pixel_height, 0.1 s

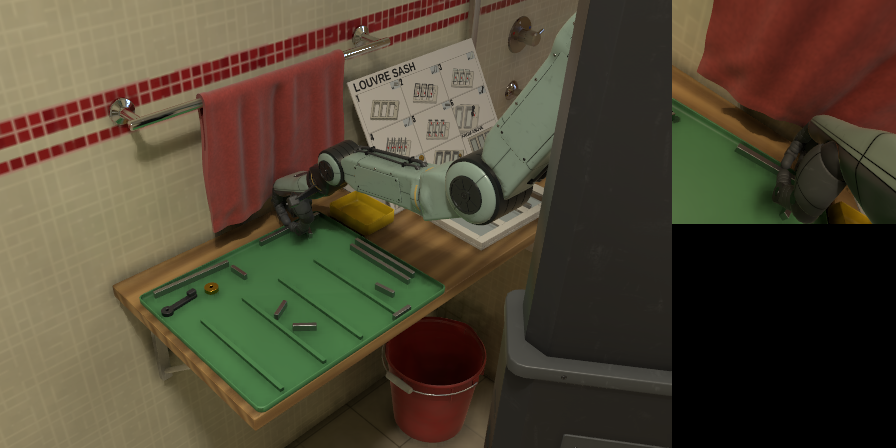R -97 821 1235, -7 99 10, -59 -12 80, 0, tips 23 46 130, 25 68 132, 8 52 90, -13 48 80. Base. Camera 832, 0 55 84, 100 0 0

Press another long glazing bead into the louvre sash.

R291227011500500500500t500505496i500495496m500499497r500500497 B500500500
